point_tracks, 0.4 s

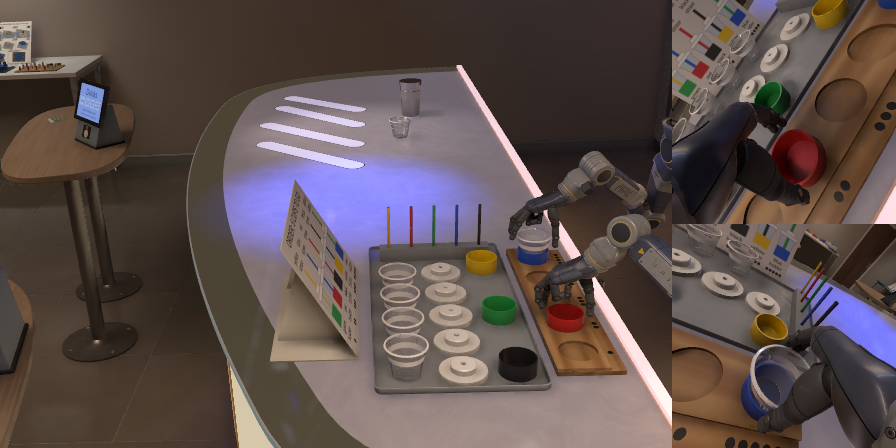R 512 39 2025, -16 95 26, -98 -19 11, 94, tips 15 -8 124, 24 103 125, 6 99 126, -10 41 58, -21 41 53. L 506 181 1721, 4 92 39, 87 16 -47, 87, tips 15 4 125, 24 -99 126, 6 -98 125, -10 -42 58, -22 -40 52. Base. Camera 917, -4 -92 -39
0: (543.4, 193.2, 1.994)
1: (555.1, 242.2, 2.019)
2: (510.9, 233.7, 2.031)
3: (0.015, -0.008, 0.124)
4: (0.024, 0.103, 0.125)
5: (0.006, 0.099, 0.126)
6: (-0.010, 0.041, 0.058)
7: (-0.021, 0.041, 0.053)
10: (569.6, 256.1, 1.674)
11: (590.4, 310.6, 1.696)
12: (541.4, 300.5, 1.746)
13: (0.015, 0.004, 0.125)
14: (0.024, -0.099, 0.126)
15: (0.006, -0.098, 0.125)
16: (-0.010, -0.042, 0.058)
17: (-0.022, -0.040, 0.052)
base: (0.000, 0.000, 0.000)

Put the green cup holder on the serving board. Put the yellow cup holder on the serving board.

0: (543.7, 179.8, 1.981)
1: (555.9, 229.4, 2.005)
2: (510.6, 220.8, 2.018)
3: (0.015, -0.013, 0.123)
4: (0.024, 0.106, 0.125)
5: (0.006, 0.106, 0.125)
6: (-0.010, 0.040, 0.064)
7: (-0.022, 0.040, 0.056)
10: (561.6, 245.1, 1.673)
11: (584.5, 299.9, 1.694)
12: (531.9, 290.0, 1.746)
13: (0.015, 0.008, 0.124)
14: (0.024, -0.101, 0.126)
15: (0.006, -0.102, 0.125)
16: (-0.010, -0.041, 0.064)
17: (-0.021, -0.039, 0.058)
